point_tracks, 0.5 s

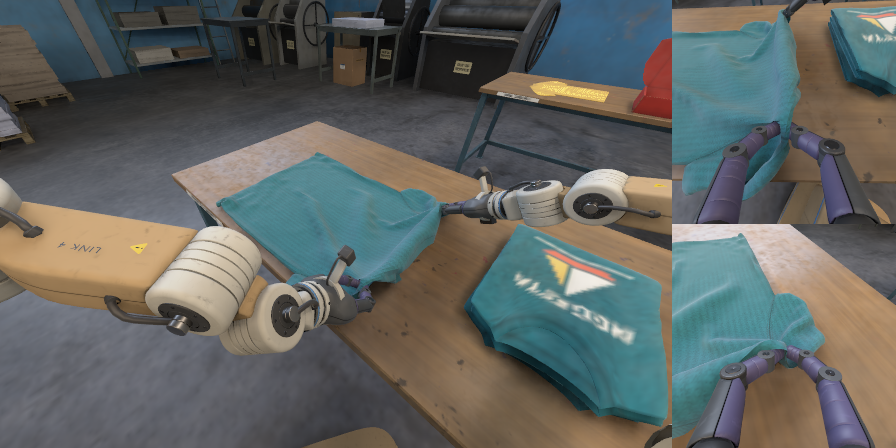R 301 -45 673, -29 -4 96, 93 -24 27, 0, tips 0 -7 146, 0 8 149. L 45 118 462, 51 8 85, 75 44 -49, 0, tips 0 5 147, 0 -9 148. Base. Head -14 42. Camera 496, 0 -74 -67
0: (485.5, 204.9, 0.558)
1: (444.0, 207.1, 0.671)
2: (450.1, 205.4, 0.676)
3: (0.000, -0.007, 0.146)
4: (0.000, 0.008, 0.149)
10: (323.3, 298.6, 0.360)
11: (363.7, 290.1, 0.457)
12: (355.1, 284.0, 0.467)
13: (0.000, 0.005, 0.147)
14: (0.000, -0.009, 0.148)
base: (0.000, 0.000, 0.000)
head: (-0.245, 0.731)

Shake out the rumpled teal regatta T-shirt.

0: (497.6, 211.6, 0.557)
1: (454.4, 213.4, 0.670)
2: (460.4, 211.7, 0.675)
3: (0.000, 0.019, 0.131)
4: (0.000, -0.033, 0.121)
10: (337.9, 315.0, 0.365)
11: (375.7, 305.5, 0.461)
12: (367.1, 298.8, 0.471)
13: (0.000, -0.021, 0.130)
14: (0.000, 0.029, 0.122)
